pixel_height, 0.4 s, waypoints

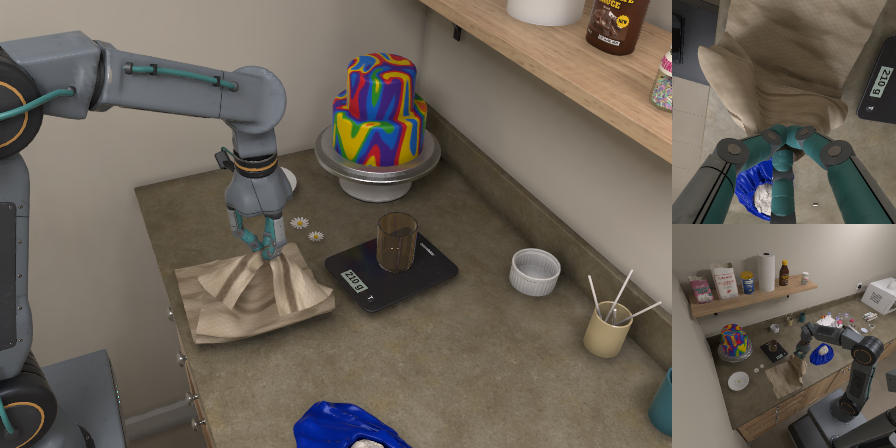R -106 629 731, 0 100 3, 98 0 20, 0, tips 0 -4 148, 3 5 149, -11 5 147. Camera 844, 1 62 78, 100 -1 0

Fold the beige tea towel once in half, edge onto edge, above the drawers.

R269261208502462500540t500529479i467477467m532483474
